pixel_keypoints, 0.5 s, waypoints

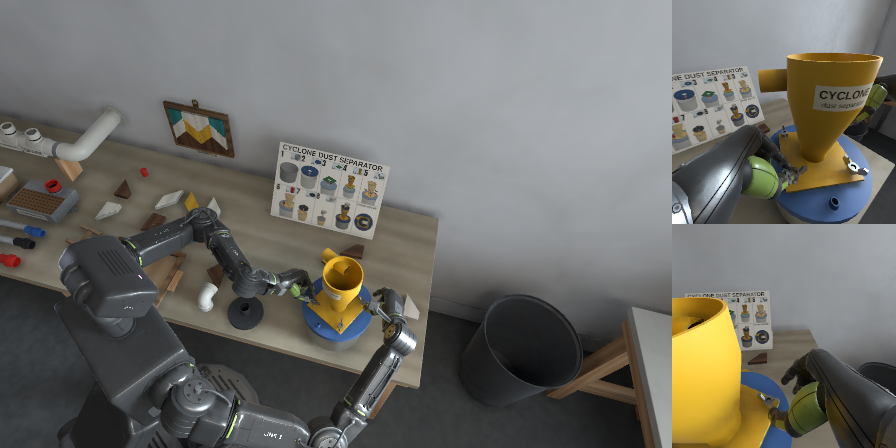R 106 229 1221, -53 13 84, 58 -67 47, 22, tips 15 21 124, 15 73 125, 6 43 74, -10 40 66, -21 40 59. L -76 218 1228, 49 70 52, -53 71 -46, 0, tips 15 -40 124, 16 -53 126, 7 -45 62, -10 -43 56, -22 -42 51. Base. Camera 1314, 7 -60 -80

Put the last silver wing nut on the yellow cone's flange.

R561614500532619501537607498t500499500i500500500m500500499r500500500l500500500 L452568501471612499476601502t504481492i504521490m500501501r500500500l500500500 B500500500
